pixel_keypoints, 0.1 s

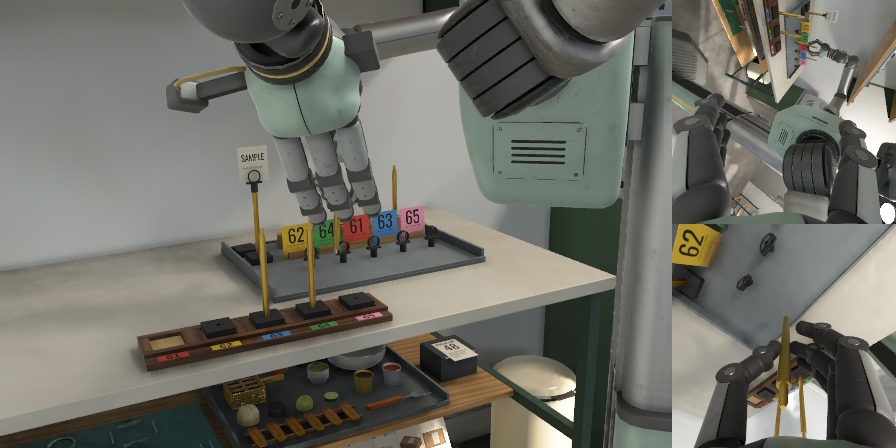R 1 -48 1459, -6 97 24, 94 13 -31, 7, tips 0 -11 145, 23 22 146, 0 13 144, -23 22 147. L -3 -84 590, 19 22 96, -12 -96 24, 126, tips 0 76 145, 23 -74 147, 0 -74 147, -23 -74 147. Base. Camera 527, -3 -96 -27

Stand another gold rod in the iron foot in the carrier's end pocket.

R505384479497471475507472482t500511495i500500500m500488495r500500500 L463258499i500500500m500500500r500500500 B500500500
